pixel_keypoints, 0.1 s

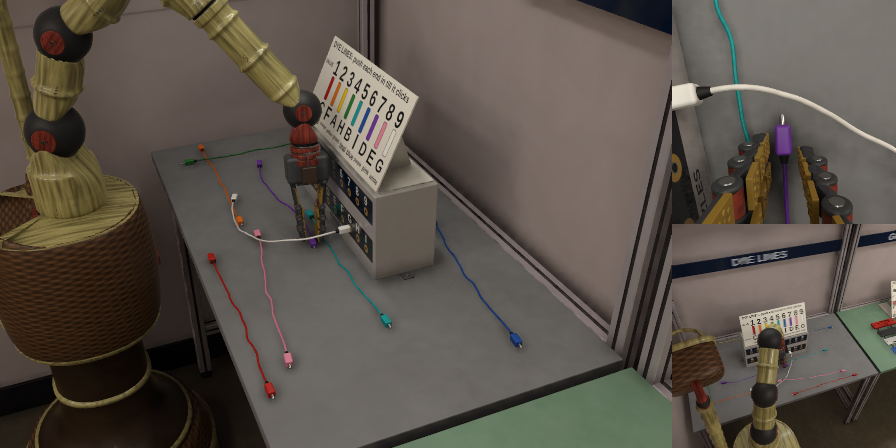R -56 15 1622, 5 93 37, -98 12 -16, 24. Base. Camera 1737, -3 -85 -52

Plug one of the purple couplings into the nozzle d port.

R471433500479508499470510501 B500500500
